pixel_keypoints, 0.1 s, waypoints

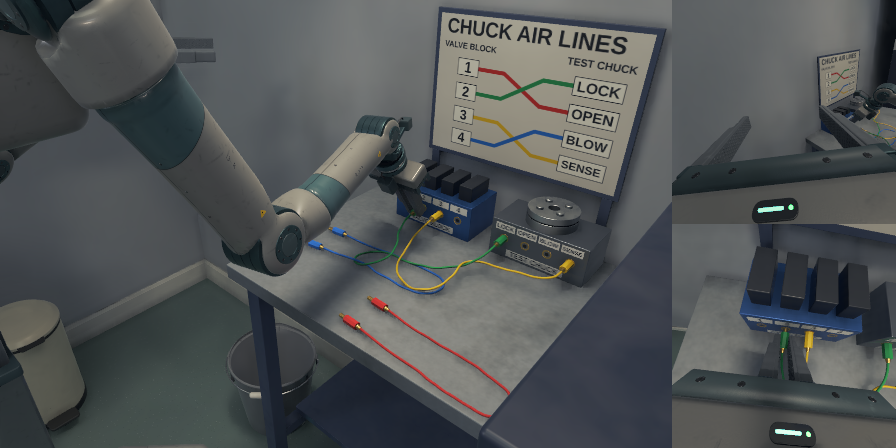R 180 -36 1200, 39 52 76, 73 33 -60, 14. L -301 -415 1257, 97 -7 23, 23 50 -83, 128. Base. Camera 629, -2 -87 -50

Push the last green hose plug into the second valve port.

R567425508579468504586473511 L321239500374250500372229500 B500500500
